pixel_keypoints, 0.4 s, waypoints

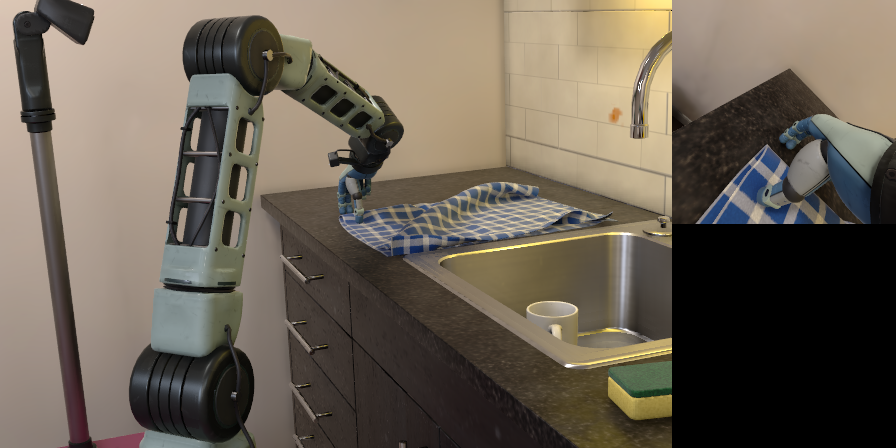R 32 -21 1820, 4 96 27, -32 -24 91, 61, tips 13 2 104, 20 76 105, 5 76 106, -8 34 56, -18 33 50. Camera 1328, -6 -97 -23

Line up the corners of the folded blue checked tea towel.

R511391504521488506508474503t499502500i500499500m500500500r500500500l500500500
